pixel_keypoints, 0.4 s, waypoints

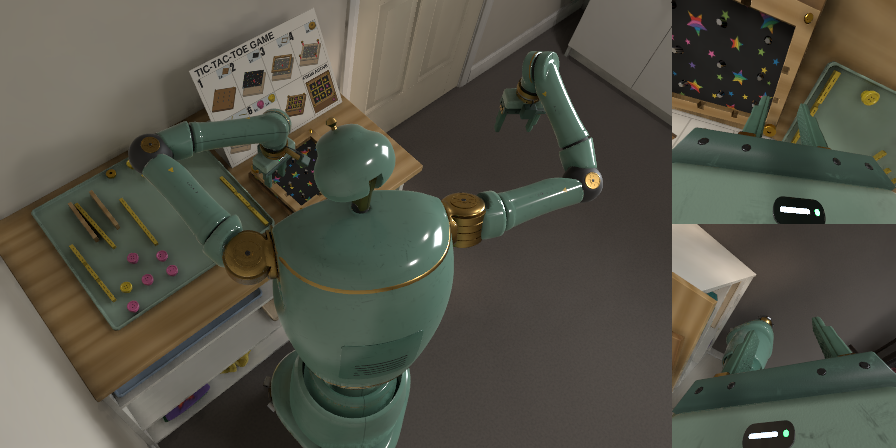R 474 -260 1584, -5 52 85, 100 -2 8, 75. L -163 -125 1584, -7 49 87, -64 64 -42, 40. Base. Camera 1386, 5 -53 -85

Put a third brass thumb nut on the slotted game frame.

L419390497417444496424417499 B500500500
